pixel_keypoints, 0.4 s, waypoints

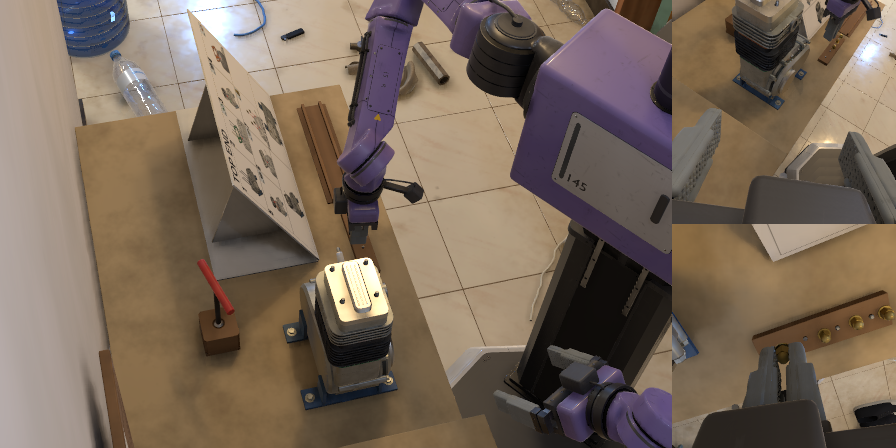R 38 17 1867, -5 60 80, -8 -80 59, 9. L 257 204 1392, -56 -15 82, 75 -51 42, 94. Base. Camera 1592, 5 -59 -80

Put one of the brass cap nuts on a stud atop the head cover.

R477382418475462423474445422 L762770500 B500500500
